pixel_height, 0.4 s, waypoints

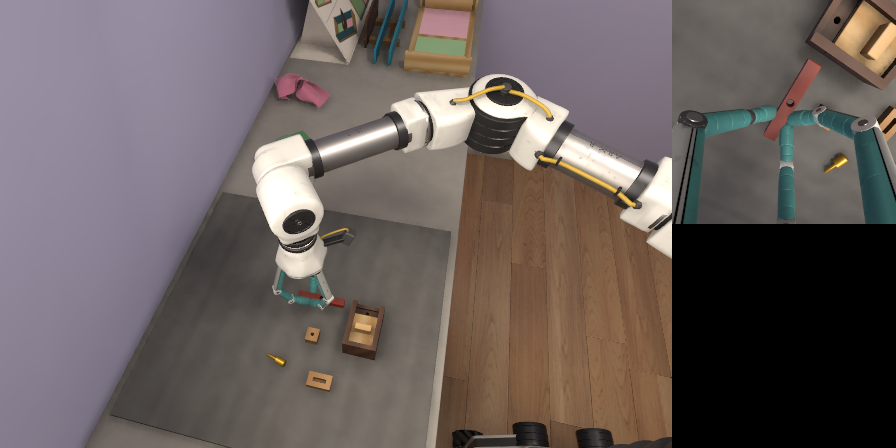R -74 781 405, 2 100 2, -22 2 -97, 9, tips 0 -15 199, 5 7 197, -6 7 197. Camera 846, -3 80 60, 100 3 0

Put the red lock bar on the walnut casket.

R312300048500502500491t500512496i494492497m505494497
